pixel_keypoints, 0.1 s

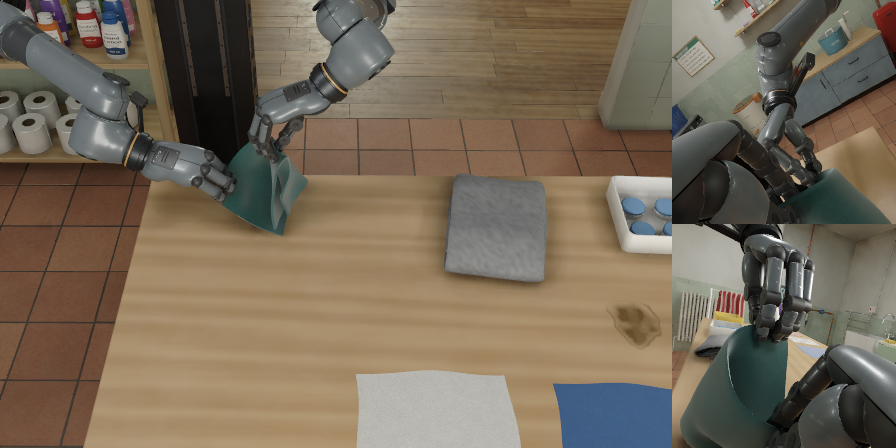R -186 -70 1268, 57 40 72, 76 10 -65, 2, tips 16 34 125, 24 51 125, 6 53 127, -13 48 121. L -103 -129 1222, -23 70 68, 94 -3 34, 1, tips 16 -38 123, 24 -55 125, 6 -56 125, -13 -48 121. Camera 1803, 0 -70 -71

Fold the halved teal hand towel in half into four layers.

R338364487383426483390427486t504534485i498481492m500487493r500500500 L455287491443379489434379490t505474488i499517492m500511495r500499500
